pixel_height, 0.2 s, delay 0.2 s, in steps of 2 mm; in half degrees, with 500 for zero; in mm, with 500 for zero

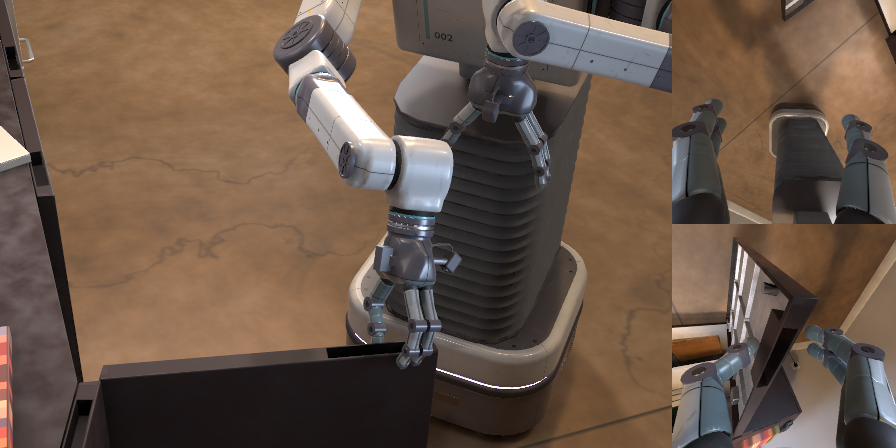R 102 857 959, -10 88 -47, 53 -36 -77, 52, tips 0 -37 145, 12 31 145, -12 34 147. L 247 727 1215, 0 100 0, -91 0 42, 126, tips 0 75 145, 12 -74 147, -12 -74 147. Camera 1607, 2 57 82, 100 -3 0

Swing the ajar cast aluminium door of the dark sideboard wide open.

R388292409500493500547t500478501i500527502m500524500 L492161440500500500500
